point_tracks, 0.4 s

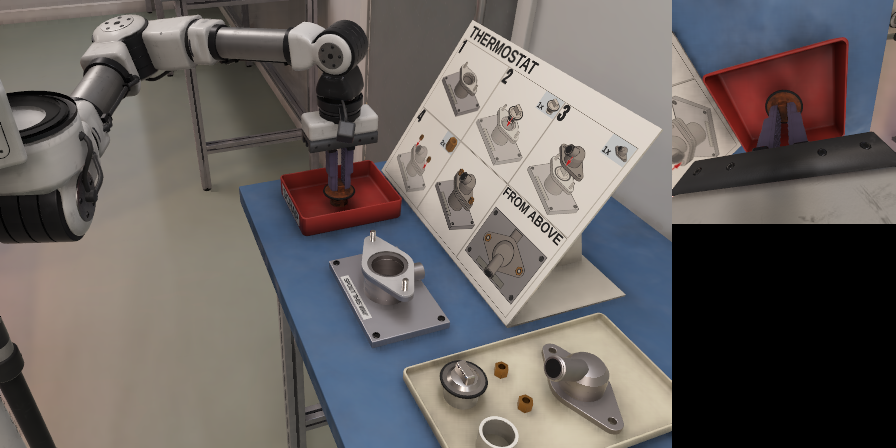R 5 -71 985, 0 81 59, -95 19 -26, 11. Camera 568, 0 -81 -58
0: (338.8, 113.3, 0.915)
1: (347.2, 178.4, 0.989)
2: (329.3, 181.6, 0.981)

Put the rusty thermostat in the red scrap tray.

0: (338.9, 113.3, 0.915)
1: (350.3, 177.9, 0.991)
2: (326.2, 182.1, 0.980)
